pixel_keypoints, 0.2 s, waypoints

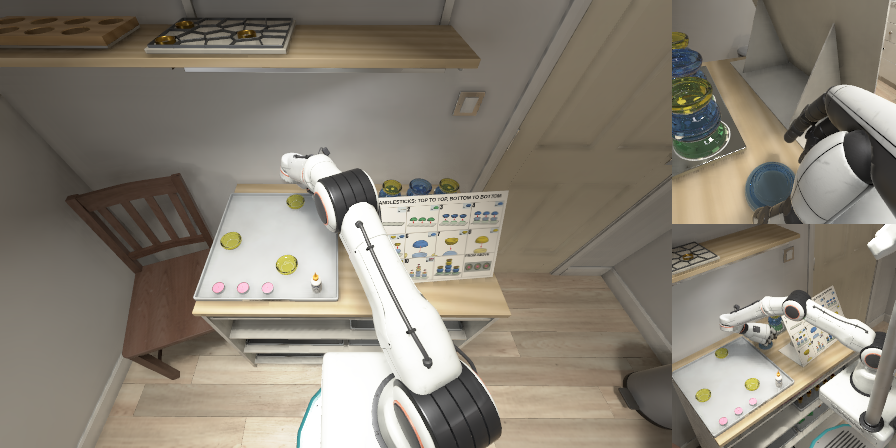R 69 -46 1019, 36 30 88, 71 53 -47, 67, tips 21 6 176, 21 126 178, 9 62 105, -14 57 94, -30 55 85. Base. Head 0 50. Camera 828, 0 -64 -77

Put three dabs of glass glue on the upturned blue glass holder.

R504459491505471493526487487t500500500i500501500m500500500r500500499l500500500 B500500500 E499500
